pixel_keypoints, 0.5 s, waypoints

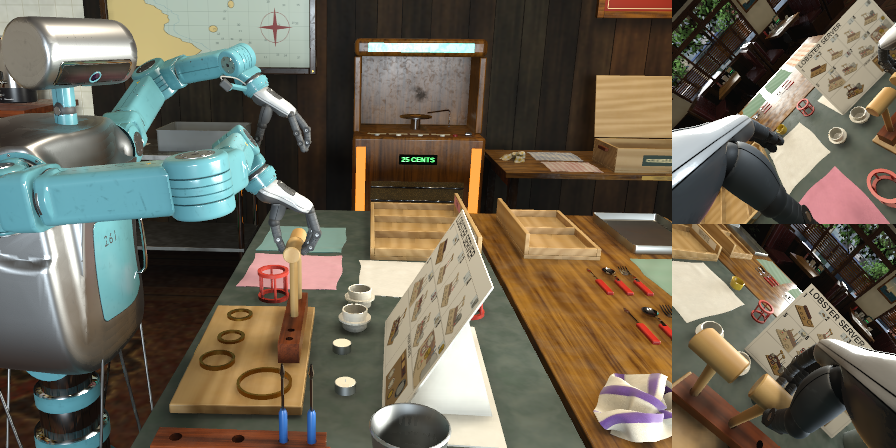R -82 44 1232, -1 96 29, 100 1 -1, 28, tips 15 24 124, 21 67 125, 4 67 125. L -133 -186 1493, -1 96 29, -99 -6 15, 96, tips 15 12 123, 21 -106 124, 4 -106 125. Base. Camera 601, 1 -96 -28

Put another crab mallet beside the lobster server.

R457449502448537501466538502t502526492i499484495m501490496 L443306500 B500500500
